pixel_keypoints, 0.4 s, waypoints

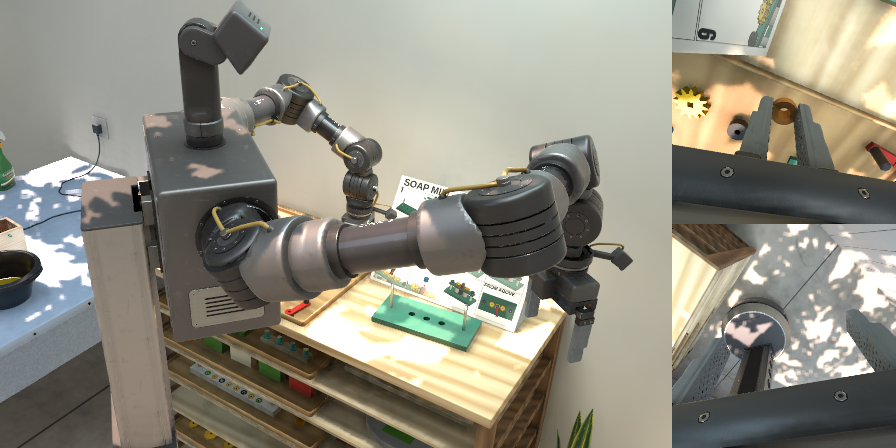R 345 170 1078, -2 88 47, 30 46 -84, 110. L 59 83 1830, -2 88 47, -41 42 -81, 22. Base. Camera 1029, 2 -88 -47

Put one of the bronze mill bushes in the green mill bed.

R727563500 L566511443562576446566567443 B500500500
